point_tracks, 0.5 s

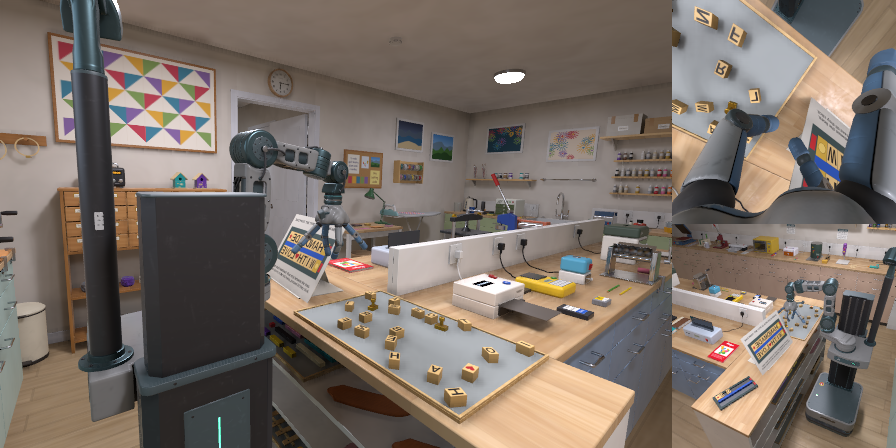R -16 94 1090, -4 99 13, -43 -13 89, 26, tips 0 -22 158, 124 0 138, 0 22 157, -124 0 138. Base. Camera 417, 3 -99 -13
0: (331.4, 215.2, 1.075)
1: (333.1, 253.2, 1.069)
2: (327.3, 250.3, 1.110)
3: (0.000, -0.022, 0.158)
4: (0.124, 0.000, 0.138)
5: (0.000, 0.022, 0.157)
6: (-0.124, 0.000, 0.138)
base: (0.000, 0.000, 0.000)

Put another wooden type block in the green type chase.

0: (372.5, 231.4, 1.080)
1: (375.9, 269.0, 1.077)
2: (366.0, 266.0, 1.112)
3: (0.000, -0.023, 0.157)
